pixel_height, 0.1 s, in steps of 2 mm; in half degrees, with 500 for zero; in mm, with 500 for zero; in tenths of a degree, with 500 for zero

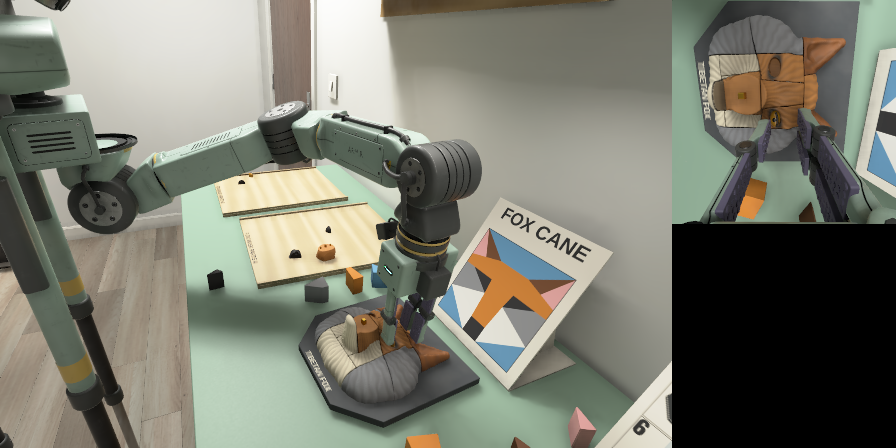R 102 375 416, -5 99 10, 90 0 43, 29. Base. Camera 1311, 1 45 89, 100 -2 0

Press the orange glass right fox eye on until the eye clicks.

R405325467497500499500 B500500500
